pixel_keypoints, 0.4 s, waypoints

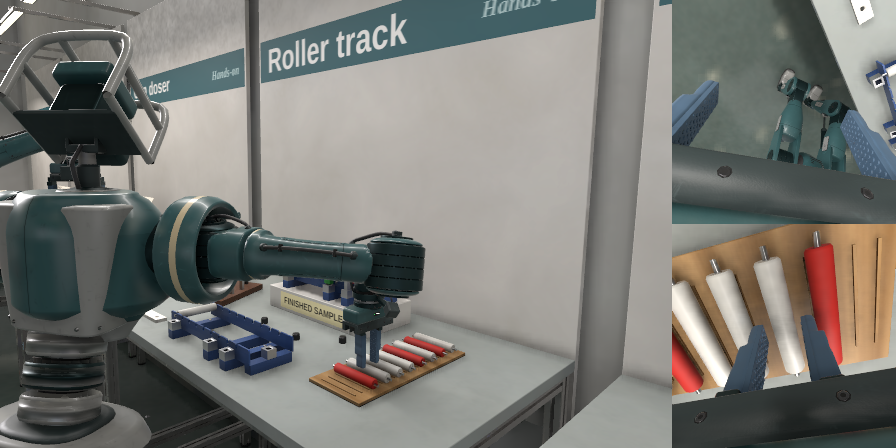R 69 292 1049, -1 99 13, -73 8 -67, 31. L -681 -40 1282, 0 99 13, 100 0 0, 110. Base. Camera 468, 1 -99 -13

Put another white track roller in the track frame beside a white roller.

R531632502538707502522716502 L240408500 B500500500
